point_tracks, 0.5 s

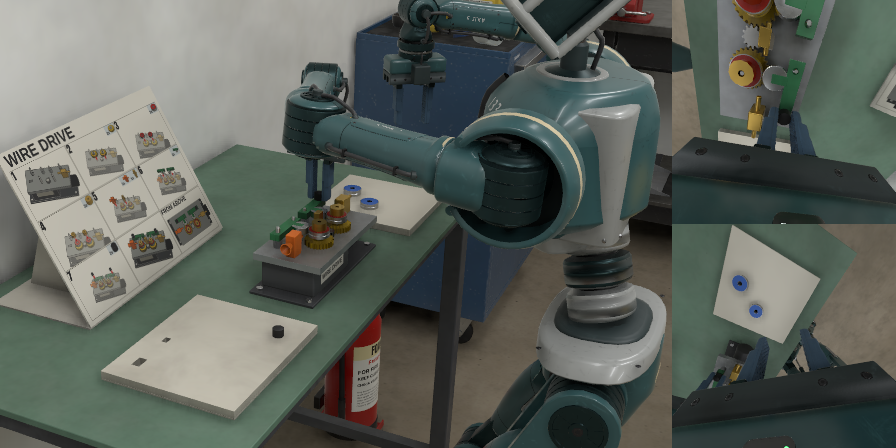R 146 -206 1934, -3 91 41, 96 -8 25, 45. L -30 -58 1811, -3 91 41, -91 -20 37, 17. Base. Camera 791, 3 -91 -41
0: (414.3, 55.4, 1.885)
1: (394.8, 117.3, 1.926)
2: (426.4, 115.4, 1.942)
10: (320.1, 128.3, 1.762)
11: (309.2, 189.3, 1.818)
12: (327.7, 193.1, 1.804)
base: (0.000, 0.000, 0.000)

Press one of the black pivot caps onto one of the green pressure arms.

0: (414.3, 55.5, 1.885)
1: (394.8, 117.3, 1.926)
2: (426.4, 115.4, 1.942)
10: (320.1, 126.0, 1.760)
11: (309.5, 187.2, 1.816)
12: (327.5, 190.9, 1.803)
